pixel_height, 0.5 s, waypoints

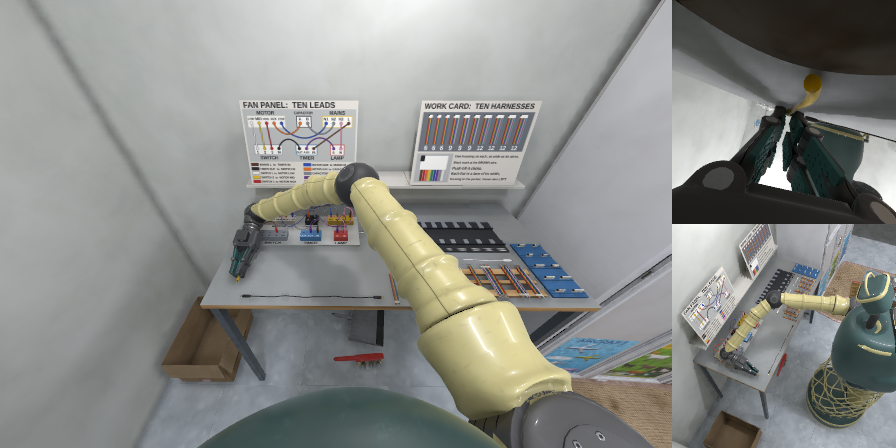R -331 609 478, -8 32 -94, 100 0 -9, 9. Base. Head -18 40. Camera 638, 0 64 77, 100 0 0

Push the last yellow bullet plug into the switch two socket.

R236266049500500500491 B500500500
